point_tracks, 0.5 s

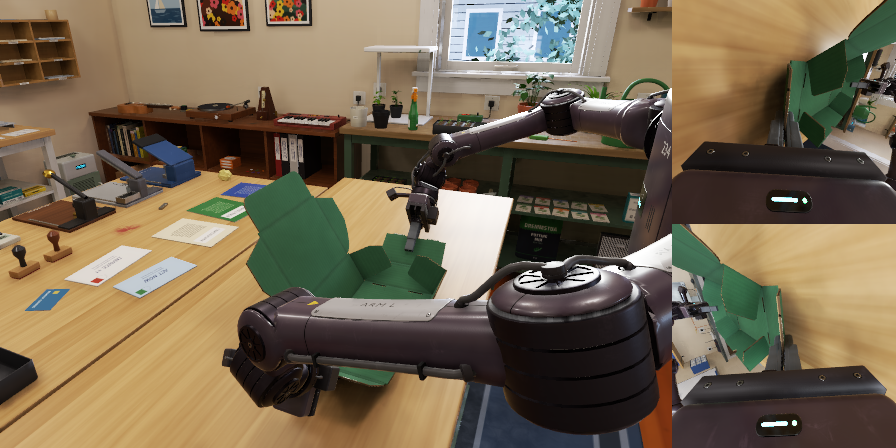R 179 57 1124, -31 87 -39, 27 47 84, 2. L -13 231 731, 32 30 90, 25 -94 22, 2. Base. Camera 1416, -1 -92 -40
0: (420.9, 204.1, 1.171)
1: (408.5, 244.6, 1.115)
2: (409.8, 248.6, 1.133)
10: (296.1, 369.1, 0.623)
11: (328.3, 363.2, 0.733)
12: (324.7, 377.6, 0.728)
base: (0.000, 0.000, 0.000)

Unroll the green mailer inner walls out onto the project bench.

0: (421.5, 204.7, 1.180)
1: (408.7, 240.8, 1.111)
2: (409.6, 246.0, 1.129)
10: (293.0, 375.7, 0.617)
11: (328.1, 358.7, 0.729)
12: (325.2, 372.8, 0.727)
